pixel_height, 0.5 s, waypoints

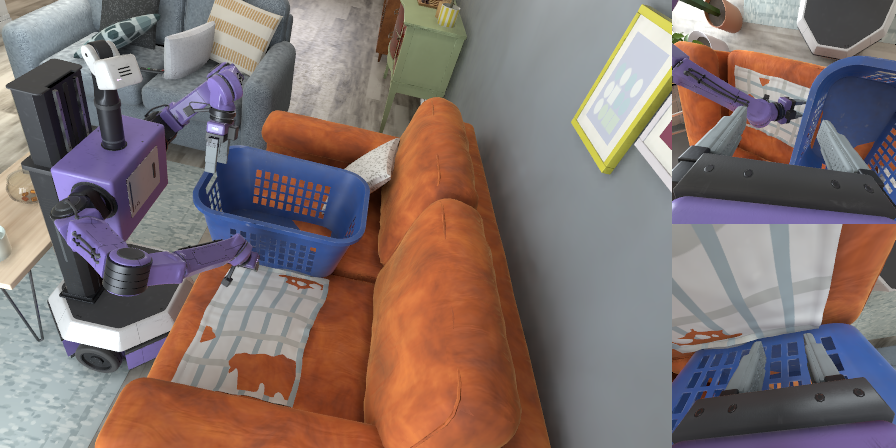R -96 1105 997, 12 85 51, -98 3 19, 52. L -205 736 1031, -4 95 -31, 12 31 94, 94. Camera 1202, 12 65 75, 98 -18 0

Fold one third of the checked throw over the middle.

R237260072502495497500 L216162465
